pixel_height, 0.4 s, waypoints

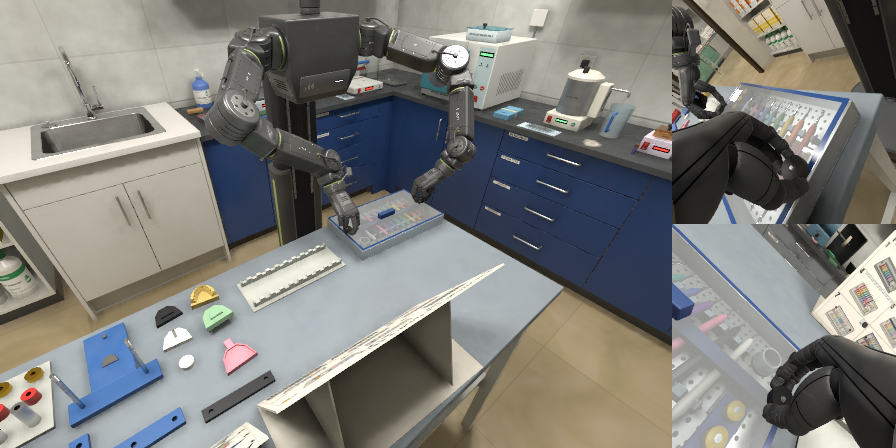R 37 594 777, 0 100 0, 59 0 -81, 17, tips 14 23 104, 20 50 105, 6 55 105, -8 35 48, -18 34 43. L 288 594 936, 1 100 -1, 99 -1 16, 17, tips 18 -23 104, 19 -56 105, 4 -49 104, -8 -36 47, -18 -35 43. Base. Camera 647, 0 60 80, 100 0 0

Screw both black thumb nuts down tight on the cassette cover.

R348227052500500500485t500520493i498492497m499488496r500500500l500500499 L420198053501523501483t492480494i499517494m501503498r500501501l500500500 B500500500
